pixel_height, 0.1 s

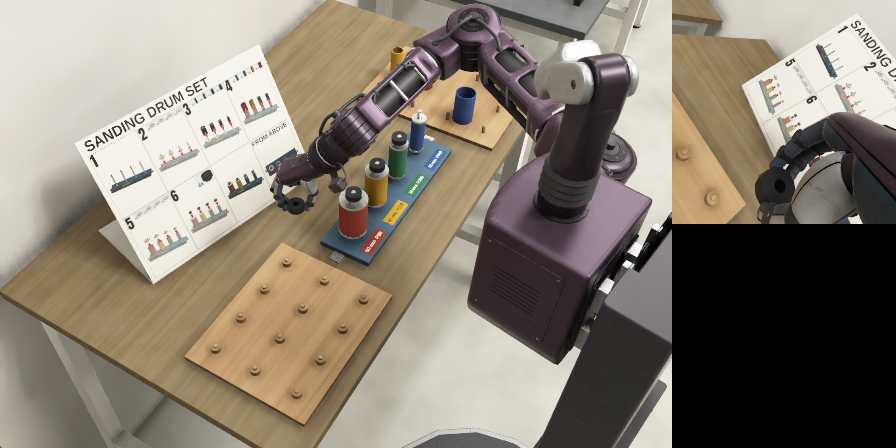R -75 947 895, -1 100 0, -98 -1 22, 25, tips 12 21 104, 20 58 105, 5 58 105, -9 35 47, -18 35 43. Base. Camera 1107, 0 74 67, 100 0 0

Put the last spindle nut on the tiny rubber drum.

R315185161500482499485t502514497i499491498m500495499r500501499l501499501 B500500500
